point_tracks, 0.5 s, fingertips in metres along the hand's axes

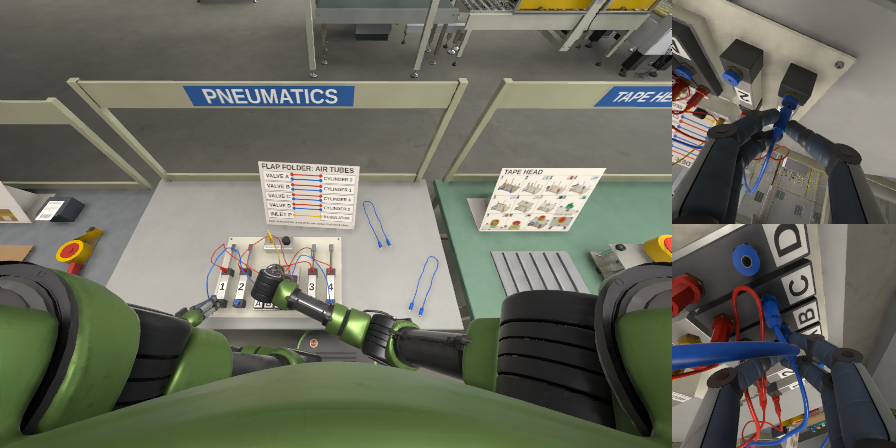R -257 245 840, -37 55 75, -25 71 -65, 0, tips 0 -8 143, 12 14 147, -12 2 144. L -456 282 818, 14 -23 96, -95 25 19, 2, tips 0 9 144, 12 -13 147, -12 -8 146. Base. Head 0 60. Camera 937, 0 -50 -87
0: (271.7, 276.4, 0.751)
1: (267.7, 285.9, 0.847)
2: (265.3, 290.7, 0.834)
3 thumb: (0.000, -0.008, 0.143)
4 index: (0.012, 0.014, 0.147)
5 middle: (-0.012, 0.002, 0.144)
10: (184.3, 321.6, 0.702)
11: (207.5, 300.7, 0.820)
12: (212.7, 299.6, 0.816)
13 thumb: (0.000, 0.009, 0.144)
14 index: (0.012, -0.013, 0.147)
15 middle: (-0.012, -0.008, 0.146)
base: (0.000, 0.000, 0.000)
head: (0.002, 1.046)

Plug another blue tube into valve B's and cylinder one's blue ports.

0: (272.8, 277.7, 0.766)
1: (268.9, 287.0, 0.862)
2: (266.5, 291.7, 0.849)
3 thumb: (0.000, 0.004, 0.137)
4 index: (0.012, -0.002, 0.140)
5 middle: (-0.012, -0.004, 0.141)
10: (187.4, 321.7, 0.717)
11: (210.2, 301.3, 0.835)
12: (214.7, 300.3, 0.831)
13 thumb: (0.000, -0.005, 0.137)
14 index: (0.012, 0.004, 0.140)
15 middle: (-0.012, 0.003, 0.141)
